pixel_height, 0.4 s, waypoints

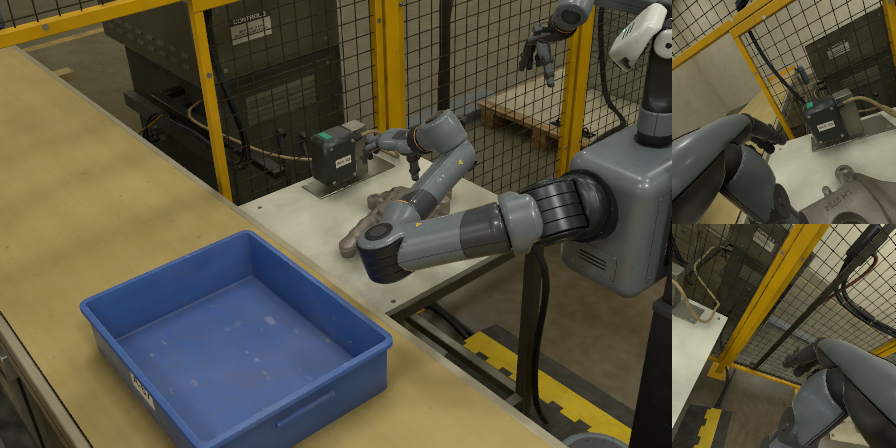R 440 777 1856, 0 100 0, -30 0 95, 96, tips 17 -13 122, 29 106 123, 6 107 125, -18 107 121. L 75 886 1642, -13 93 35, 79 31 -53, 96, tips 17 11 122, 29 -104 124, 6 -105 124, -18 -105 121. Camera 1068, -3 53 84, 100 7 0

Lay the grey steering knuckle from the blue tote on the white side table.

done
